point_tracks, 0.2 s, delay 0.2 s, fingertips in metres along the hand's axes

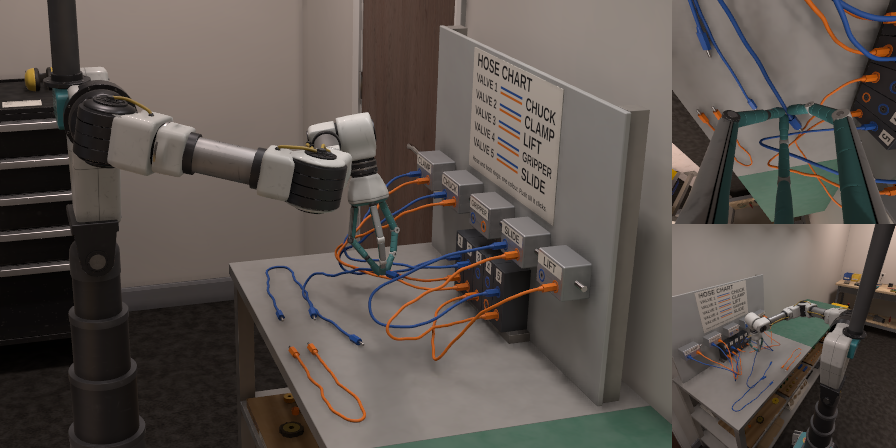R 95 96 2322, 18 97 14, 93 -12 -36, 3, tips 0 -5 199, 11 6 197, -5 3 198. Base. Camera 1025, 1 -94 -34
0: (370.3, 213.0, 2.306)
1: (375.2, 269.5, 2.326)
2: (385.4, 268.3, 2.318)
3 thumb: (0.000, -0.005, 0.199)
4 index: (0.011, 0.006, 0.197)
5 middle: (-0.005, 0.003, 0.198)
base: (0.000, 0.000, 0.000)

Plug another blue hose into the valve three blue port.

0: (404.3, 213.3, 2.311)
1: (413.2, 268.3, 2.338)
2: (422.3, 265.8, 2.339)
3 thumb: (0.000, -0.001, 0.198)
4 index: (-0.003, -0.002, 0.191)
5 middle: (-0.001, 0.001, 0.196)
